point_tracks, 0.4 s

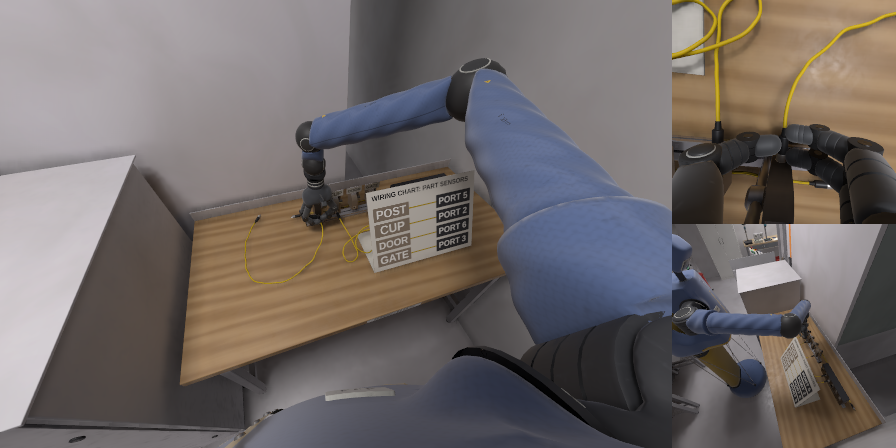R -67 -16 970, 2 70 72, -94 25 -22, 4, tips 0 -15 158, 15 11 159, -15 13 159. Base. Head -15 48. Camera 776, 0 -66 -75
0: (316.3, 196.4, 0.884)
1: (321.5, 218.4, 0.973)
2: (315.8, 219.9, 0.968)
3: (0.000, -0.015, 0.158)
4: (0.015, 0.011, 0.159)
5: (-0.015, 0.013, 0.159)
base: (0.000, 0.000, 0.000)
head: (-0.262, 0.839)

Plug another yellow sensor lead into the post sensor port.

0: (316.4, 196.5, 0.882)
1: (323.6, 218.0, 0.973)
2: (313.7, 220.6, 0.964)
3: (0.000, -0.023, 0.159)
4: (0.015, 0.022, 0.160)
5: (-0.015, 0.022, 0.160)
